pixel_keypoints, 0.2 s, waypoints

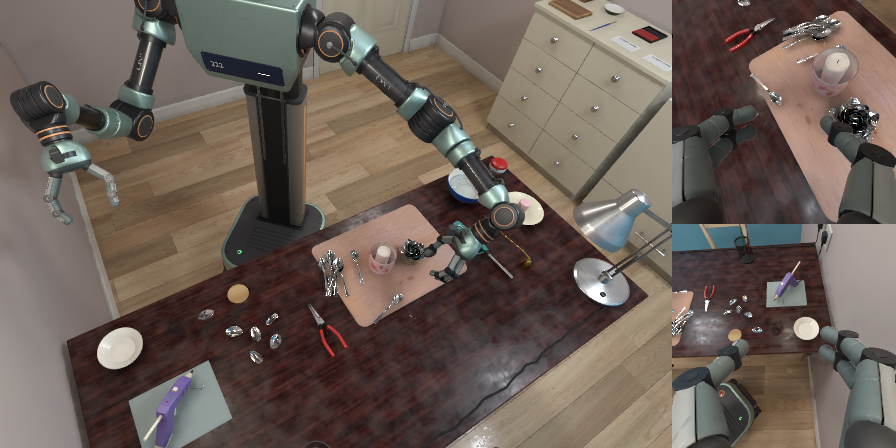R -535 -33 892, 32 92 22, -85 38 -35, 80, tips 0 -49 146, 12 48 147, -12 48 147. L 264 112 1121, -67 56 49, -2 -68 74, 69, tips 0 50 146, 12 -36 138, -12 -37 139. Camera 1830, 7 -60 -80

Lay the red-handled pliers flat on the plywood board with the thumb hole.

R230398500280463501228489499t500499500i500500501m500500500 L611555440580576453577603466t500483485i500507492m500507491
